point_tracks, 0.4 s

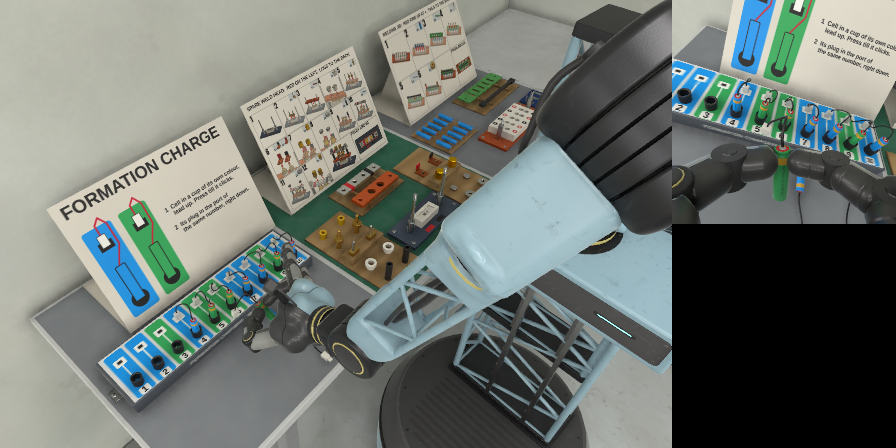R -133 146 912, -64 -4 77, 54 -73 41, 6, tips 0 -17 158, 30 110 169, 0 13 160, -30 104 173. Base. Camera 915, 1 -71 -70
0: (299.7, 316.7, 0.819)
1: (256.3, 310.5, 0.907)
2: (265.1, 298.9, 0.917)
3: (0.000, -0.017, 0.158)
4: (0.030, 0.110, 0.169)
5: (0.000, 0.013, 0.160)
6: (-0.030, 0.104, 0.173)
base: (0.000, 0.000, 0.000)

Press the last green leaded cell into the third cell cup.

0: (271.2, 342.4, 0.810)
1: (223.6, 320.9, 0.885)
2: (231.3, 312.0, 0.893)
3: (0.000, -0.014, 0.156)
4: (0.030, 0.111, 0.168)
5: (0.000, 0.010, 0.158)
6: (-0.030, 0.110, 0.169)
